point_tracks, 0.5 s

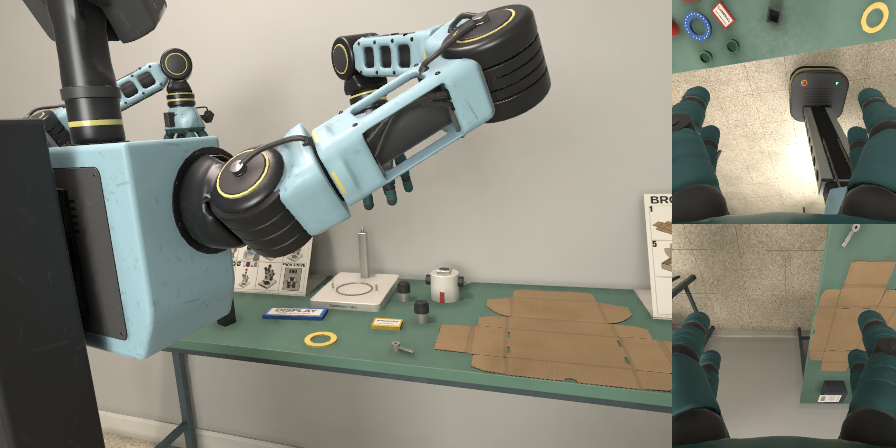R 87 -52 775, 23 96 14, 33 -21 92, 112, tips 19 -66 131, 19 66 131, -19 66 131, -19 -66 131. L -331 -128 1072, 7 98 20, 87 4 -49, 112, tips 19 66 131, 19 -66 131, -19 -66 131, -19 66 131. Base. Camera 1262, -7 -98 -20
0: (371.9, 118.9, 0.759)
1: (378.5, 198.1, 0.715)
2: (396.7, 185.9, 0.836)
3: (0.019, -0.066, 0.131)
4: (0.019, 0.066, 0.131)
5: (-0.019, 0.066, 0.131)
6: (-0.019, -0.066, 0.131)
10: (181.9, 112.5, 1.048)
11: (210.6, 166.0, 1.040)
12: (168.7, 167.3, 1.105)
13: (0.019, 0.066, 0.131)
14: (0.019, -0.066, 0.131)
15: (-0.019, -0.066, 0.131)
16: (-0.019, 0.066, 0.131)
base: (0.000, 0.000, 0.000)

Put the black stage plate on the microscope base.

0: (372.0, 118.9, 0.759)
1: (378.6, 198.1, 0.715)
2: (396.8, 185.9, 0.836)
10: (181.5, 122.6, 1.036)
11: (199.8, 179.3, 1.012)
12: (177.4, 175.1, 1.114)
